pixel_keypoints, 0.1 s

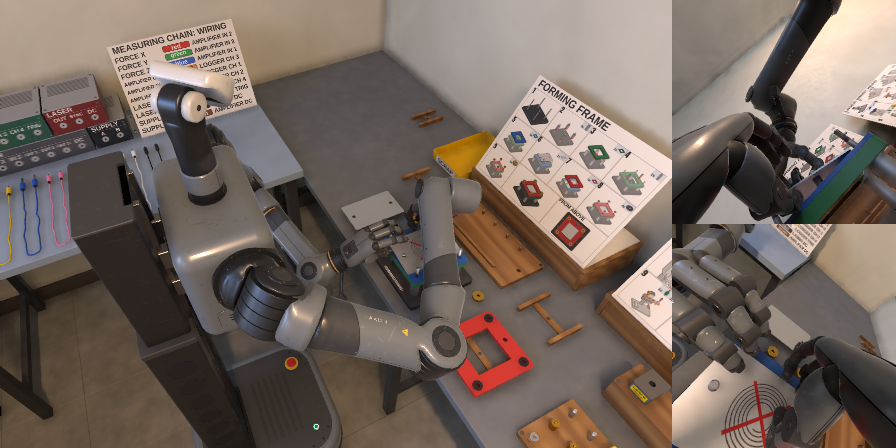R 222 27 1197, 7 74 67, -43 -58 69, 19, tips 17 21 107, 26 70 108, 6 44 75, -13 40 67. L 150 47 1156, 91 -15 39, -25 56 79, 42, tips 17 -17 124, 26 -76 125, 6 -76 124, -15 -76 121. Base. Camera 1014, -3 -67 -74

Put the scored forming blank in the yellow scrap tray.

R588460502588519504582509500t500500500i499492497m500500501r500500500 L518540499558535497566517502t500500500i500500500m500500500r500500500 B500500500
